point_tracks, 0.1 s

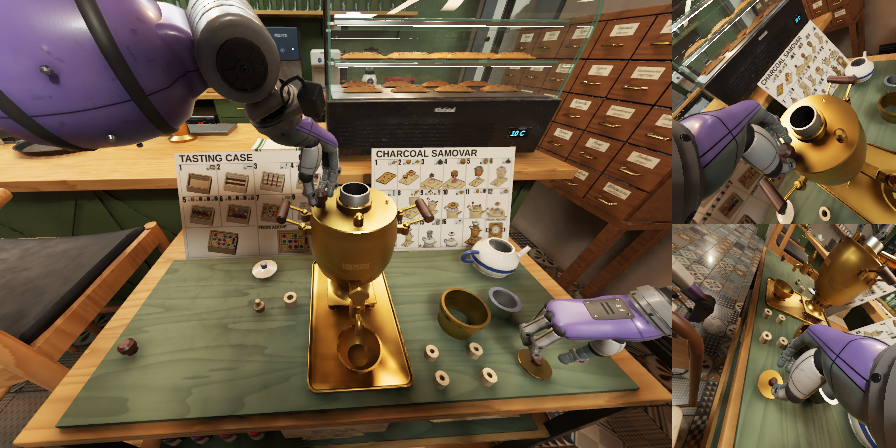R 370 222 385, 0 80 60, -94 -20 26, 28, tips 15 26 124, 23 68 125, 6 68 126, -10 40 66. L -28 -52 386, 0 80 60, -49 52 -70, 23, tips 15 -28 124, 24 -66 125, 6 -66 126, -10 -42 58. Base. Head -8 37. Camera 478, 0 -80 -60
0: (599.5, 313.2, 0.313)
1: (566.9, 357.1, 0.379)
2: (533.7, 347.4, 0.391)
3: (0.015, 0.026, 0.124)
4: (0.023, 0.068, 0.125)
5: (0.006, 0.068, 0.126)
6: (-0.010, 0.040, 0.066)
10: (315.0, 117.0, 0.314)
11: (311.7, 198.0, 0.371)
12: (325.0, 187.5, 0.401)
13: (0.015, -0.028, 0.124)
14: (0.024, -0.066, 0.125)
15: (0.006, -0.066, 0.126)
16: (-0.010, -0.042, 0.058)
base: (0.000, 0.000, 0.000)
head: (-0.139, 0.647)

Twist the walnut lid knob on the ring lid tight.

0: (599.7, 313.3, 0.313)
1: (567.0, 357.2, 0.379)
2: (533.9, 347.5, 0.391)
4: (0.023, 0.068, 0.126)
10: (316.6, 117.2, 0.313)
11: (318.4, 200.0, 0.366)
12: (320.6, 186.5, 0.404)
13: (0.015, -0.025, 0.124)
14: (0.024, -0.069, 0.125)
15: (0.006, -0.069, 0.126)
16: (-0.010, -0.042, 0.057)
